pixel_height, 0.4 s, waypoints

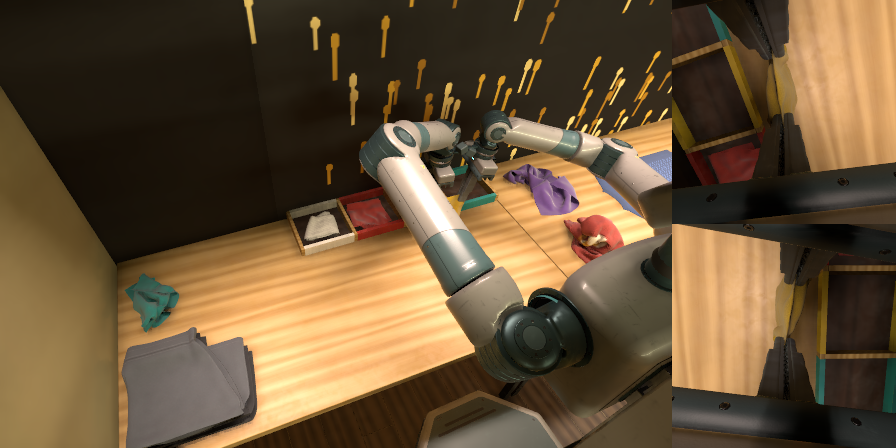R 392 919 970, -16 99 -4, -20 0 98, 2. L 299 926 953, 4 100 1, 19 0 -98, 3. Base. Camera 1097, -1 73 68, 100 1 0

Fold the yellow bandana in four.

R460193178501485500502 L433202172500483500497 B500500500
